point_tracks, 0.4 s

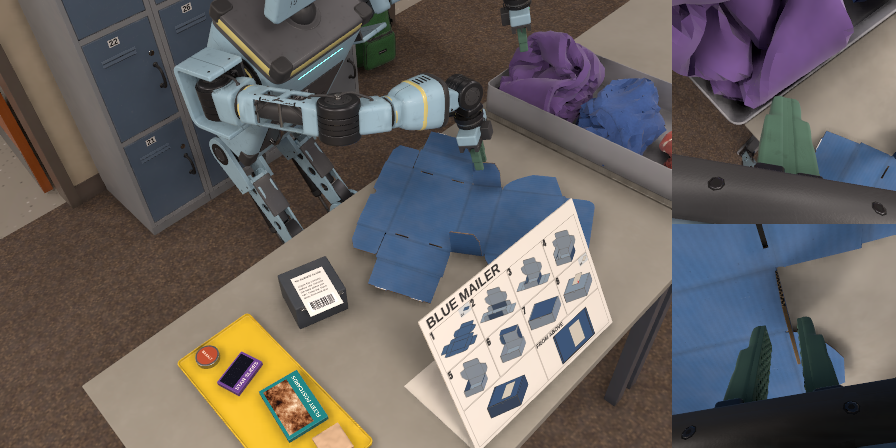R 361 -157 1645, 33 71 62, 34 -70 62, 22. L 488 -463 1711, 30 68 67, -13 73 -68, 0. Base. Camera 1188, -9 -69 -72
0: (469.5, 121.7, 1.571)
1: (477.5, 165.9, 1.632)
2: (481.0, 155.0, 1.658)
10: (517.5, 3.5, 1.631)
11: (522.8, 47.2, 1.705)
12: (522.3, 43.0, 1.718)
base: (0.000, 0.000, 0.000)

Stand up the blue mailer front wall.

0: (466.4, 98.4, 1.525)
1: (475.8, 142.6, 1.591)
2: (477.9, 135.8, 1.608)
10: (515.0, 5.3, 1.629)
11: (520.1, 48.9, 1.704)
12: (519.5, 44.7, 1.717)
